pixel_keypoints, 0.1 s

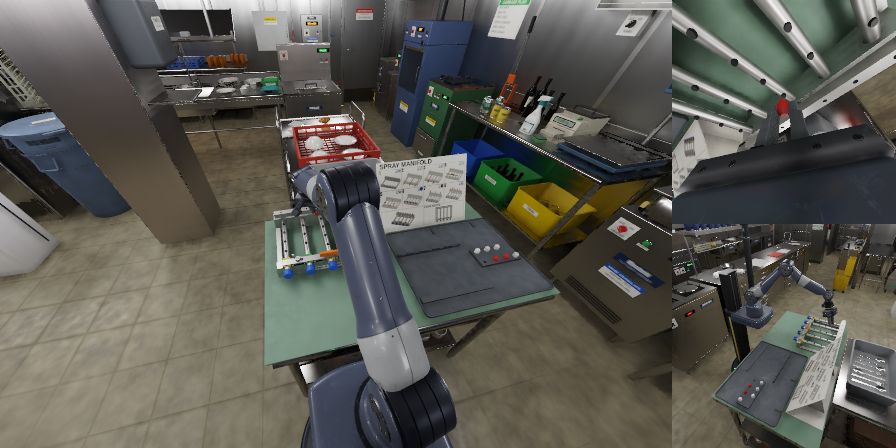R -77 -51 901, 9 40 91, -96 -20 18, 17. Base. Camera 721, 0 -72 -69

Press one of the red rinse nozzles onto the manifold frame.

R459454510467475514463474508 B500500500
